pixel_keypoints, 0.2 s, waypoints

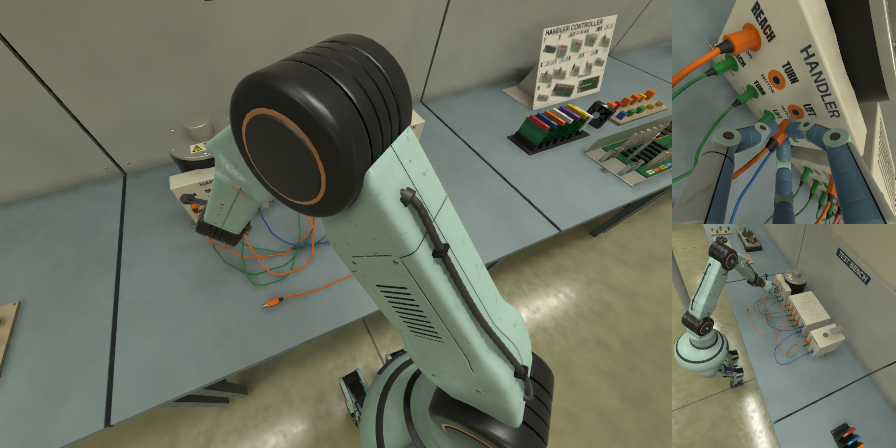R -276 -64 707, -29 -24 93, 69 -72 3, 14, tips 0 -16 147, 10 6 144, -15 8 147. Base. Head -22 55. Camera 670, 0 -57 -82

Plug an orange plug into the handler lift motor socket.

R393470502395465504400457504t500504498i500500500m504495497 B500500500 E500499
